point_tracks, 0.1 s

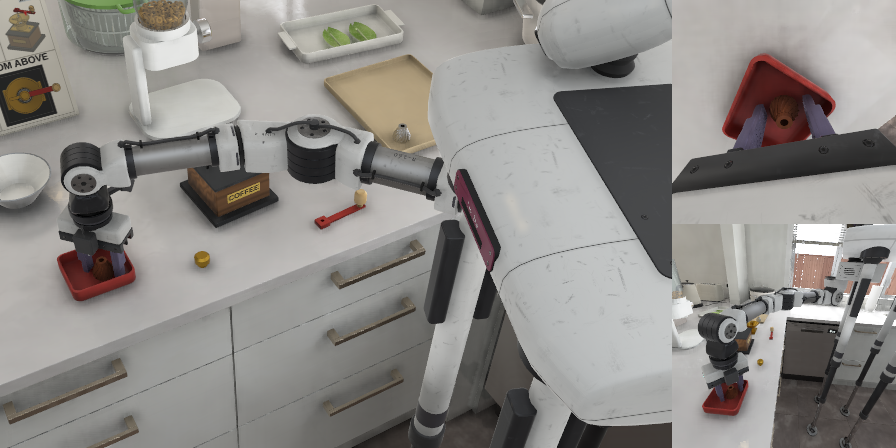R -402 75 1484, -4 72 69, 96 21 -16, 49. Camera 1116, 5 -72 -69
0: (92.0, 216.3, 1.401)
1: (84.3, 262.3, 1.490)
2: (121.0, 271.0, 1.479)

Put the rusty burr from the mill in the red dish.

0: (92.0, 216.1, 1.401)
1: (83.8, 261.9, 1.490)
2: (121.3, 270.9, 1.479)
